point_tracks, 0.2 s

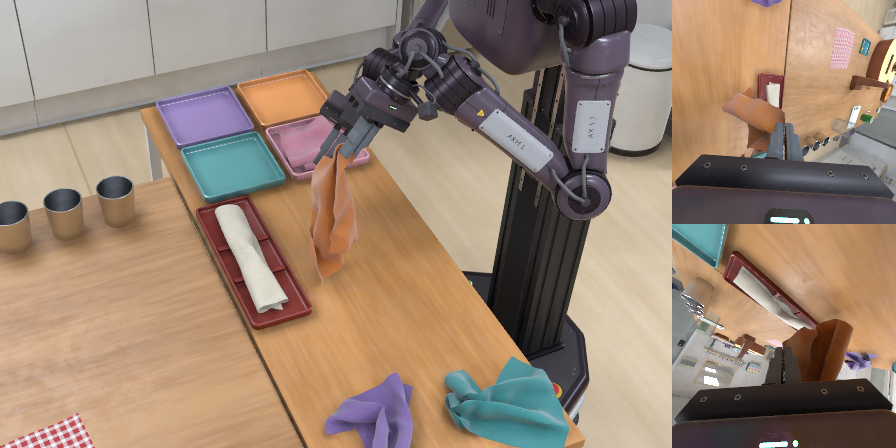R -27 -118 1888, -57 82 -8, 82 57 1, 2. L 23 -122 1698, -56 75 35, -72 -23 -66, 2. Base. Camera 1339, 3 -74 -67
0: (357.2, 106.9, 1.897)
1: (315.7, 156.1, 1.887)
2: (325.3, 162.8, 1.888)
10: (390.3, 92.2, 1.657)
11: (344.1, 147.9, 1.691)
12: (353.6, 151.6, 1.706)
base: (0.000, 0.000, 0.000)

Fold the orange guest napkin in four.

0: (354.3, 95.3, 1.894)
1: (314.6, 146.3, 1.892)
2: (323.8, 152.4, 1.894)
10: (392.2, 93.8, 1.661)
11: (346.5, 149.6, 1.696)
12: (357.0, 153.4, 1.712)
